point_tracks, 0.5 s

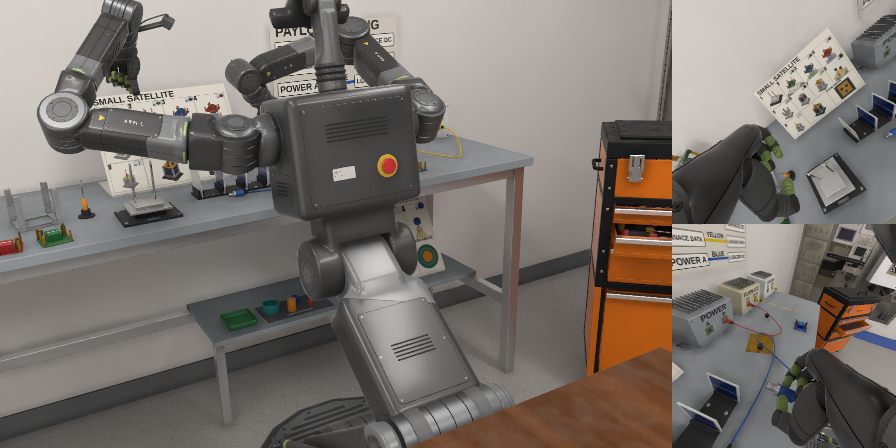R -168 -239 1815, -15 75 64, 88 -19 43, 4, tips 18 33 107, 18 58 108, 7 46 63, -11 43 55, -22 42 50. L -488 -307 1631, 5 94 33, 45 28 -85, 18, tips 17 -24 107, 17 -70 108, 6 -43 74, -10 -40 66, -22 -39 60. Base. Camera 1341, -4 -94 -33
0: (276.6, 94.7, 1.738)
1: (268.1, 134.3, 1.810)
2: (276.5, 133.1, 1.821)
3: (0.018, 0.033, 0.107)
4: (0.018, 0.058, 0.108)
5: (0.007, 0.046, 0.063)
6: (-0.011, 0.043, 0.055)
7: (-0.022, 0.042, 0.050)
10: (124.7, 44.3, 1.591)
11: (133.8, 96.5, 1.614)
12: (130.7, 94.7, 1.647)
13: (0.017, -0.024, 0.107)
14: (0.017, -0.070, 0.108)
15: (0.006, -0.043, 0.074)
16: (-0.010, -0.040, 0.066)
17: (-0.022, -0.039, 0.060)
base: (0.000, 0.000, 0.000)

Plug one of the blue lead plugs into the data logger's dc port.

0: (276.6, 94.6, 1.738)
1: (268.8, 134.1, 1.811)
2: (275.7, 133.1, 1.819)
3: (0.018, 0.038, 0.104)
4: (0.020, 0.048, 0.102)
10: (124.7, 44.2, 1.590)
11: (133.8, 96.5, 1.614)
12: (130.7, 94.6, 1.647)
13: (0.017, -0.023, 0.106)
15: (0.007, -0.044, 0.074)
base: (0.016, -0.120, 0.004)
